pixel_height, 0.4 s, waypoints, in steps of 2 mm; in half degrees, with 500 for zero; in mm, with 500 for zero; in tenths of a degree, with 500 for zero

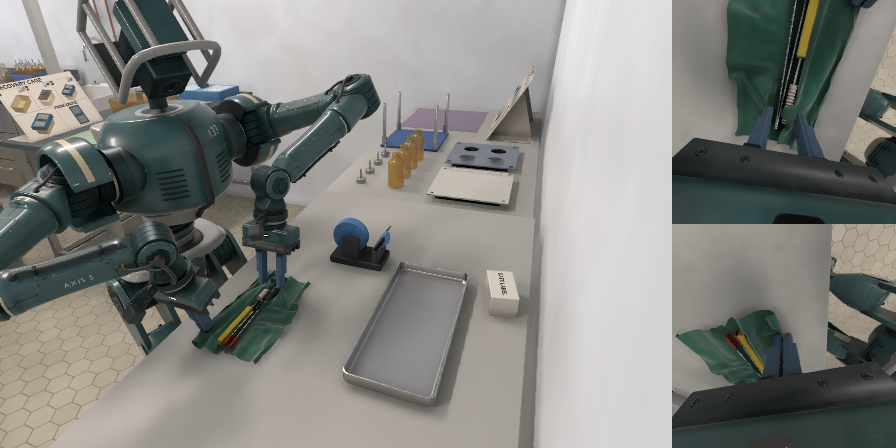R -274 536 625, 11 96 25, -91 0 41, 2. L -162 531 746, -8 98 -18, -91 0 40, 32. Base. Camera 1440, -2 48 88, 100 5 0

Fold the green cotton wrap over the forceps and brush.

R203321452500500500501 L271282450
